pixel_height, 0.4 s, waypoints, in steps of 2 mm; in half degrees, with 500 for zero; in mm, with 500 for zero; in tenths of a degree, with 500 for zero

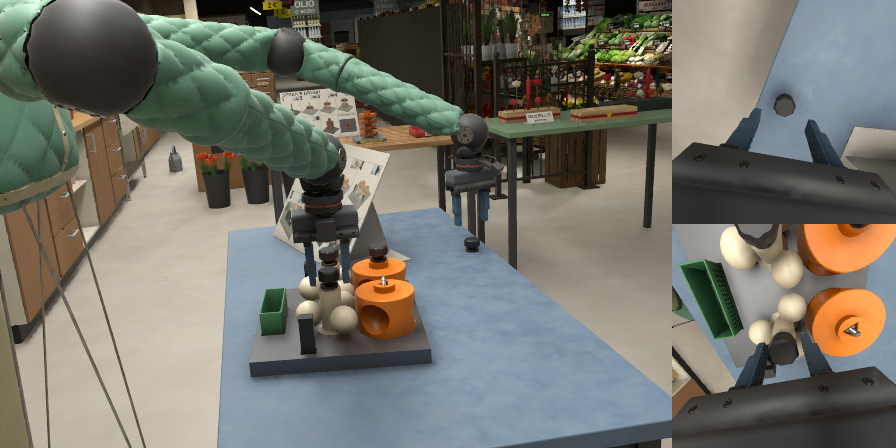R -43 402 1082, 0 100 0, 100 0 7, 46. L 295 451 1552, 0 100 0, -94 0 -35, 62. Base. Camera 1354, -2 27 96, 100 8 0

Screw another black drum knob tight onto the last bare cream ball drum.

R328275477500424499500 L470217452500500500500 B500500500
